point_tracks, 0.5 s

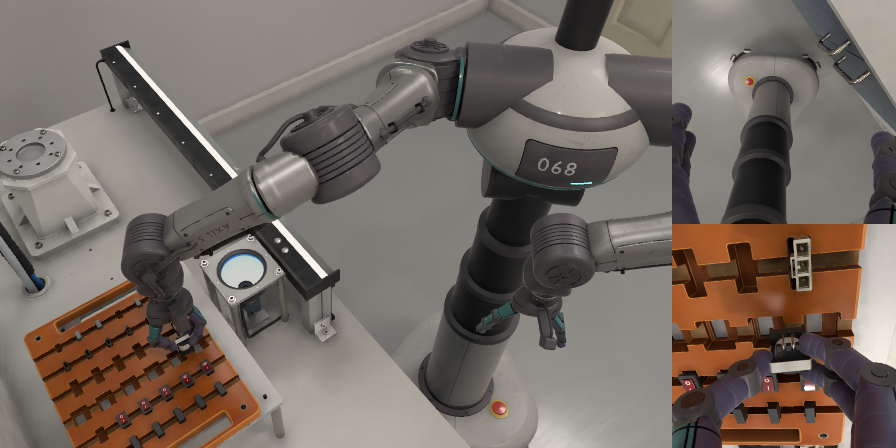R -202 151 769, -1 72 70, 81 -41 43, 11, tips 0 -10 96, 8 12 96, -8 12 97. L 238 138 760, 0 64 77, -99 -11 8, 83, tips 0 50 96, 8 -49 97, -8 -49 97. Camera 857, 0 -64 -77
0: (160.6, 279.6, 0.686)
1: (167.9, 345.6, 0.763)
2: (190.1, 333.7, 0.776)
3: (0.000, -0.010, 0.096)
4: (0.008, 0.012, 0.096)
5: (-0.008, 0.012, 0.097)
10: (546.9, 277.8, 0.668)
11: (480.0, 325.7, 0.764)
12: (561.9, 335.7, 0.756)
13: (0.000, 0.050, 0.096)
14: (0.008, -0.049, 0.097)
15: (-0.008, -0.049, 0.097)

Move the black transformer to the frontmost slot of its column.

0: (178.2, 265.7, 0.704)
1: (186.1, 335.1, 0.776)
2: (200.0, 328.2, 0.785)
3: (0.000, 0.000, 0.092)
4: (0.008, 0.004, 0.093)
5: (-0.008, 0.004, 0.093)
10: (546.8, 277.7, 0.668)
11: (480.0, 325.7, 0.764)
12: (561.8, 335.7, 0.756)
